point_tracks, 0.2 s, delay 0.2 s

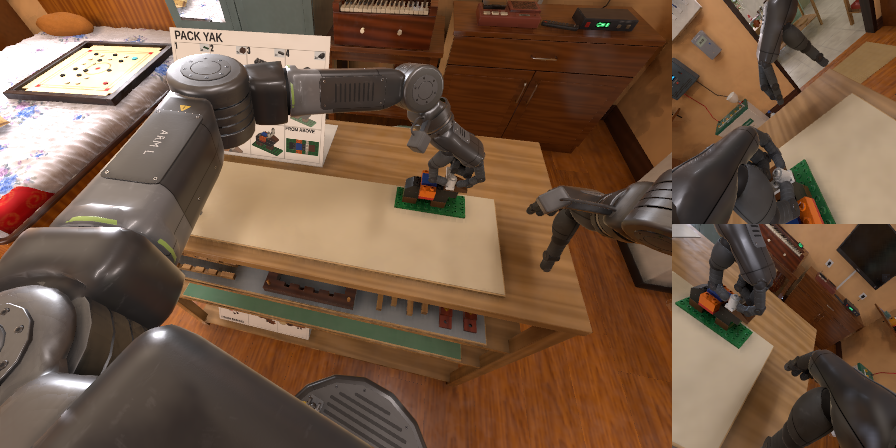R 357 19 493, 4 59 81, 24 -79 56, 96, tips 15 -12 123, 21 106 124, 4 106 125, -13 107 122, -28 104 102. L 238 -80 585, 8 58 81, -97 -15 20, 9, tips 18 -29 106, 18 -62 108, 7 -45 63, -10 -43 56, -22 -41 51. Base. Head 28 50. Camera 533, -4 -59 -81
0: (586.9, 186.5, 0.396)
1: (546.1, 263.1, 0.460)
2: (534.7, 208.8, 0.526)
3: (0.015, -0.012, 0.123)
4: (0.021, 0.106, 0.124)
5: (0.004, 0.106, 0.125)
6: (-0.013, 0.107, 0.122)
7: (-0.028, 0.104, 0.102)
10: (467.9, 136.7, 0.488)
11: (442.8, 183.7, 0.588)
12: (457.5, 185.4, 0.583)
13: (0.018, -0.029, 0.106)
14: (0.018, -0.062, 0.108)
15: (0.007, -0.045, 0.063)
16: (-0.010, -0.043, 0.056)
17: (-0.022, -0.041, 0.051)
base: (0.000, 0.000, 0.000)
head: (0.487, 0.871)

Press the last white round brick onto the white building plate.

0: (586.9, 186.5, 0.396)
1: (546.1, 263.1, 0.461)
2: (534.7, 208.8, 0.526)
10: (471.1, 122.9, 0.466)
11: (443.6, 173.7, 0.567)
12: (460.3, 175.7, 0.561)
13: (0.018, -0.027, 0.106)
14: (0.018, -0.066, 0.108)
15: (0.007, -0.043, 0.071)
16: (-0.010, -0.040, 0.063)
17: (-0.021, -0.039, 0.057)
